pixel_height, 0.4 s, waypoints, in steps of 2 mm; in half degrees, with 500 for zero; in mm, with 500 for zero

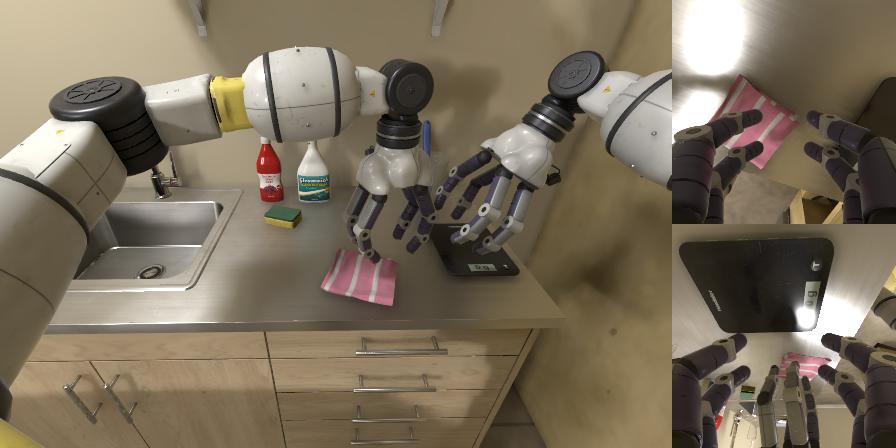R 285 385 614, -47 88 0, 0 0 -100, 120, tips 30 -72 235, 29 73 235, -29 72 235, -29 -72 235. L 120 428 594, 1 100 0, 92 0 38, 69, tips 29 47 234, 29 -47 235, -29 -48 234, -29 48 234. Camera 1407, 0 54 84, 100 0 0

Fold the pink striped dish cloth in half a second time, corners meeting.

R458222511500500500501t500500500i500500500m500500500r500500500 L379235489509532504501t500500500i500499500m500500500r500500500
